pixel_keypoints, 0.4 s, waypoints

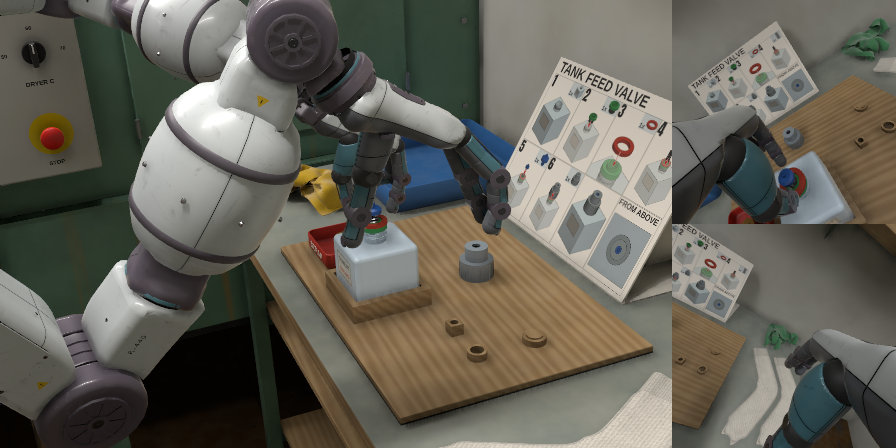R 87 -2 946, 8 90 42, 98 -15 13, 119, tips 21 -13 152, 30 130 154, 6 130 155. L 57 -29 1372, 7 91 42, -94 20 -28, 22, tips 21 -29 153, 22 -87 155, 9 -54 93. Base. Camera 732, -7 -90 -43

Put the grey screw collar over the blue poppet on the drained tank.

R577331500517510500646481500 L541309488530430487560420490t500506500i499494500m500500500 B500500500
